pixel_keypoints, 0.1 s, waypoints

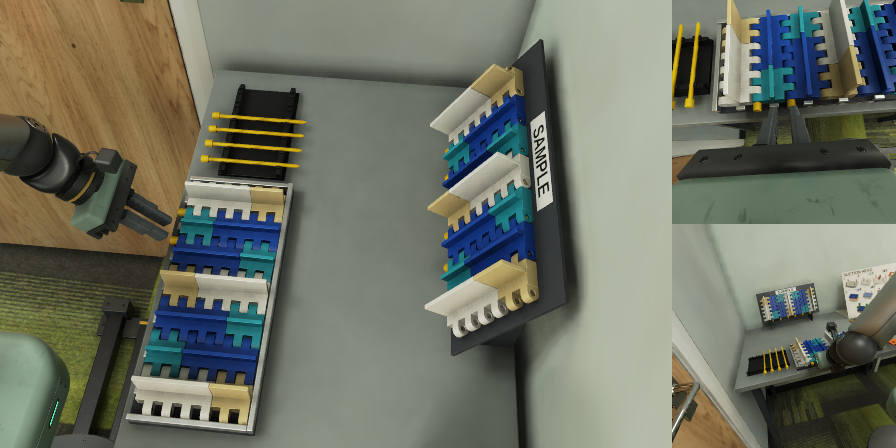R -262 3 988, 64 46 61, -10 84 -53, 15. Base. Camera 1695, 0 -54 -84

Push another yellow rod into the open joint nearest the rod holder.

R270381535339431532333459532 B500500500
